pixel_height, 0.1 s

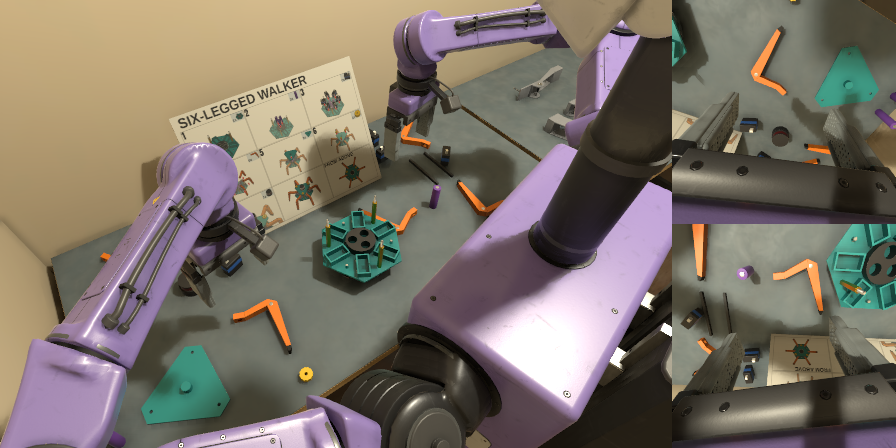R 135 543 675, 0 100 0, -69 0 -73, 94. L -168 544 356, 0 100 -1, -69 0 -73, 94. Base. Camera 745, -1 77 64, 100 2 0

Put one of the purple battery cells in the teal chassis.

R407140202 L233274201500500500500 B500500445
